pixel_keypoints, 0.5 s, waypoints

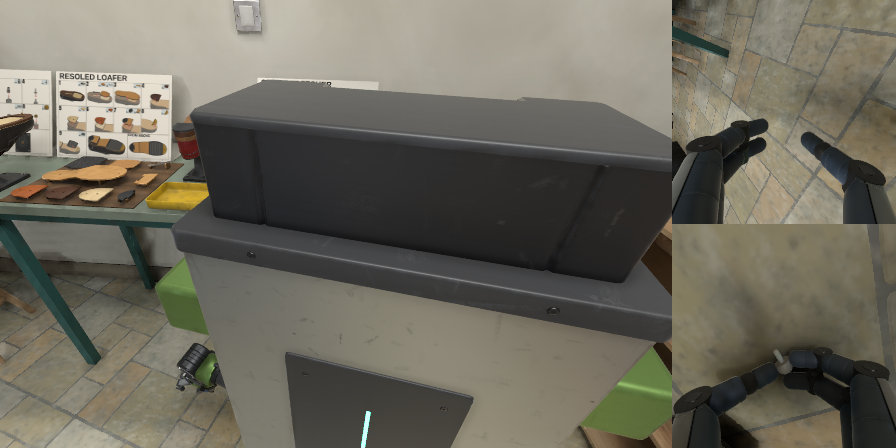R 351 633 1326, -2 82 57, -57 46 -68, 6, tips 0 -14 129, 12 13 130, -12 6 129. L -480 544 1061, -61 54 58, 79 49 37, 36, tips 0 27 145, 12 -25 146, -12 -26 146. Base. Camera 1265, 2 -83 -56

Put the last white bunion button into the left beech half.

R587698497584720494582725500t500503499i500497499m500500500 L370725496t500500500i500500500m500500500 B500500500
